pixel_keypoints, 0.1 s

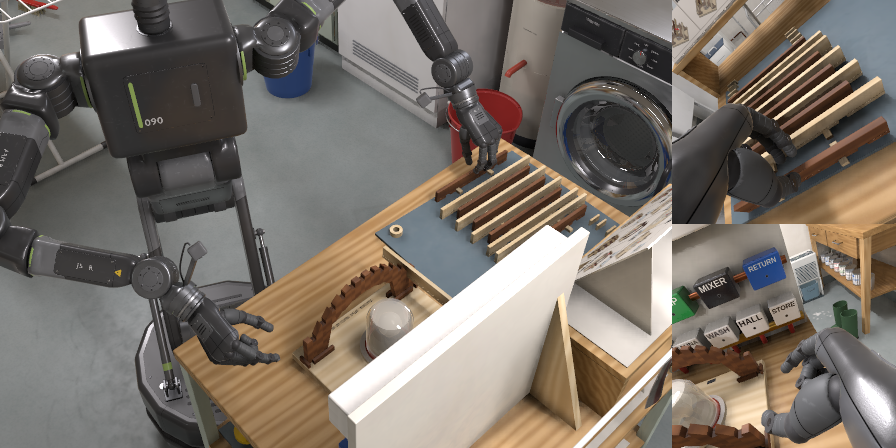R -114 202 1326, 81 25 52, 22 70 -68, 30, tips 15 16 124, 15 78 126, 7 44 74, -10 40 66, -21 39 60. L 314 -138 1758, 4 71 70, -61 -53 58, 16, tips 15 -31 125, 24 -62 126, 7 -62 125, -10 -40 66, -21 -39 60. Base. Camera 2107, -2 -69 -72

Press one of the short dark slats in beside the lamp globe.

R370655500430655501435694499t500500500i500501500m500500499r500500500l500500500 L641345500630402501643415499t500500500i500500500m500500500r500501500l501500499 B500500500
